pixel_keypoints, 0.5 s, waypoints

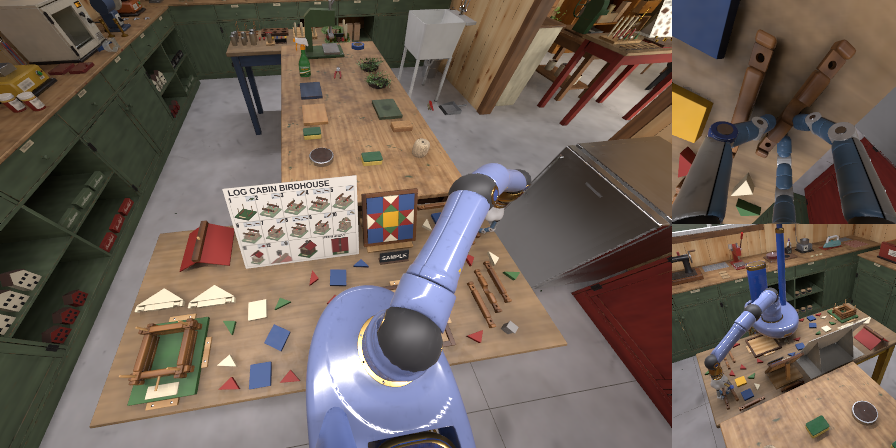R 565 10 908, 0 57 82, 99 -13 8, 22, tips 0 -19 146, 17 10 146, -16 9 146. Base. Head -8 55. Camera 768, 0 -57 -82

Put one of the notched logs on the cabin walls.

R657464454635495460642494458t500525487i473484482m527484482 B500500500 E496497
